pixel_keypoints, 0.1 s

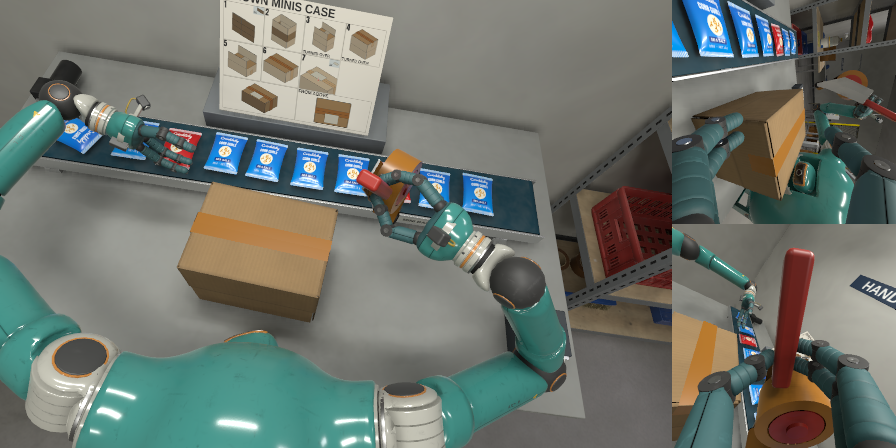R 76 -52 624, -76 -57 30, 50 -82 -29, 16, tips 0 -17 145, 12 18 146, -12 15 146. L -314 -141 821, 86 39 33, 43 -19 -88, 90, tips 0 54 146, 12 -53 147, -12 -53 147. Base. Camera 1745, 11 -46 -88

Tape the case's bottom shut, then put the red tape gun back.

R634549545569490544576474550t500530484i500471485m500483492 L288382511345422509348422509t500501500i500500500m500500499 B500500500
